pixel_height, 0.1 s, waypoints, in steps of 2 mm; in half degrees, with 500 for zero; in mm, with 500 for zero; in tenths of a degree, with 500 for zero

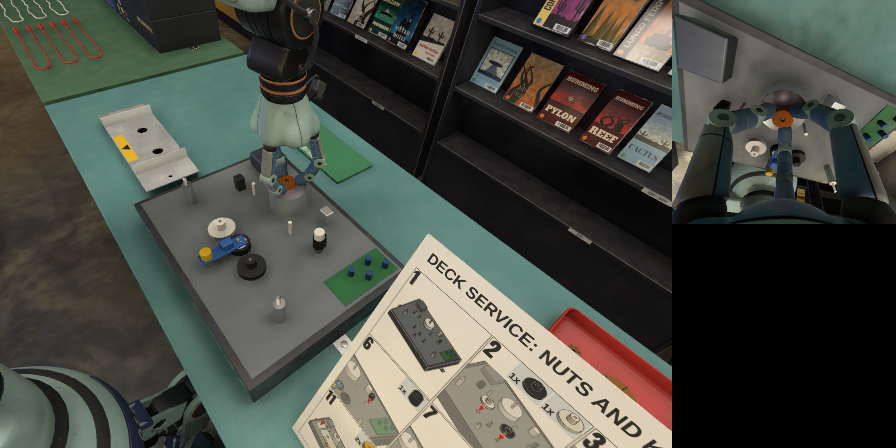R -53 387 435, 0 100 1, 53 1 -85, 22, tips 0 -20 145, 16 7 144, -17 11 145. Base. Camera 1295, 5 75 66, 100 -6 0

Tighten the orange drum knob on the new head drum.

R287177455500500500502t500499499i500501499m499500499 B500500500
